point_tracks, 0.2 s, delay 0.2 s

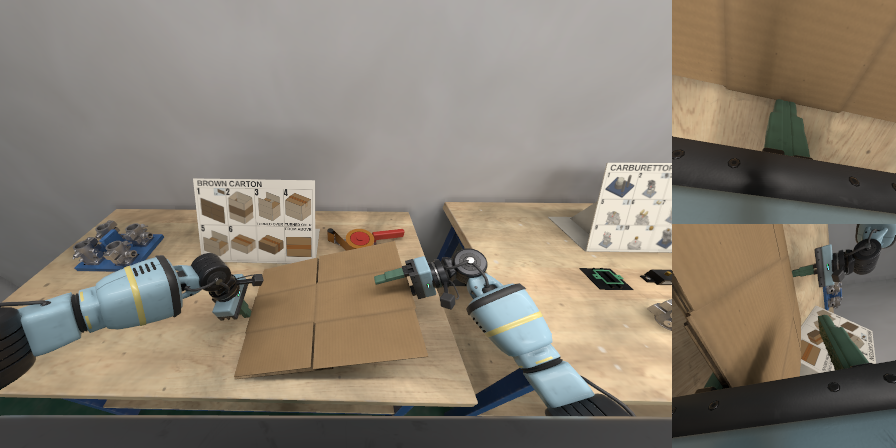R 125 167 585, -92 31 25, -40 -69 -61, 70. L -268 266 670, 14 73 66, 1 67 -74, 0. Base. Head 0 41. Camera 1436, 0 -75 -66
0: (429.6, 275.0, 0.555)
1: (387.2, 295.2, 0.613)
2: (377.8, 277.5, 0.558)
10: (227.0, 290.5, 0.591)
11: (244.7, 315.2, 0.663)
12: (246.6, 308.8, 0.678)
base: (0.000, 0.000, 0.000)
head: (0.002, 0.723)

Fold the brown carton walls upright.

0: (423.6, 277.1, 0.561)
1: (379.1, 294.7, 0.611)
2: (373.0, 276.1, 0.554)
10: (227.1, 290.6, 0.591)
11: (244.8, 315.2, 0.663)
12: (246.7, 308.8, 0.678)
